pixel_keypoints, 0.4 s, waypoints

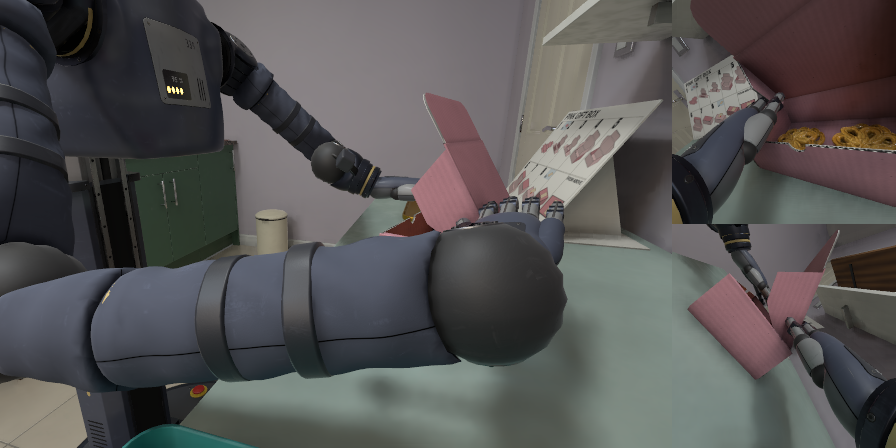R 188 70 367, 49 60 64, 25 -80 55, 28, tips 52 106 74, 26 145 96, 4 153 102, -18 145 98, -40 124 85. L 170 19 578, 44 90 -2, -90 44 5, 29, tips 56 -104 74, 27 -142 98, 5 -153 102, -18 -144 98, -40 -121 88. Base. Camera 1011, 1 -96 -27

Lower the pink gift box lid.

R641499512671624504668571500t498500501i504498502m500500500r500500500l500501499 L566423498580525514609507511t500500500i501499500r500500500l500498497 B500500500
